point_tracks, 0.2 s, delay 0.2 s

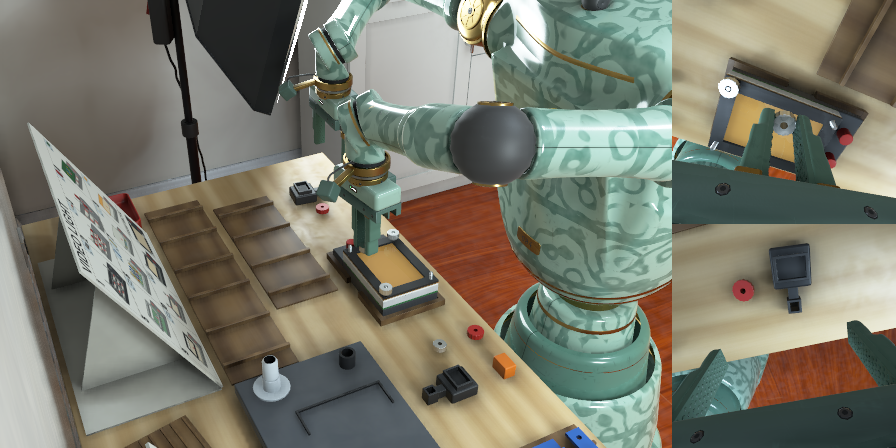R -6 -137 1471, -1 82 57, -44 -51 74, 108. L 47 29 1221, 1 83 56, -57 -45 69, 19. Base. Camera 825, -1 -82 -57
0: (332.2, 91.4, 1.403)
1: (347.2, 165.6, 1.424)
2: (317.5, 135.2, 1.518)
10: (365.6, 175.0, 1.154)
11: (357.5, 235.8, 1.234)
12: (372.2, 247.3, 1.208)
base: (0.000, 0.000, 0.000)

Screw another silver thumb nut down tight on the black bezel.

0: (332.2, 91.4, 1.403)
1: (347.3, 165.5, 1.424)
2: (317.5, 135.3, 1.518)
10: (352.2, 157.7, 1.198)
11: (343.7, 219.6, 1.273)
12: (359.5, 225.5, 1.258)
